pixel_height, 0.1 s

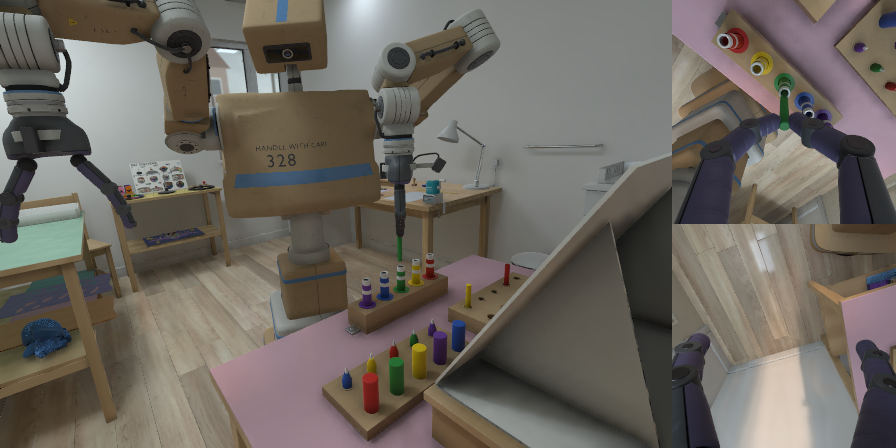R -384 96 456, 0 100 0, 96 0 27, 126, tips 0 -74 146, 0 74 147. L 119 185 651, 0 100 0, -15 0 -99, 5, tips 0 11 146, 0 -10 146. Base. Camera 364, -2 25 97, 100 6 0

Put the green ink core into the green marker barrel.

R070225269500500500500 L400232169500500500495t500492497i500512495 B500500500
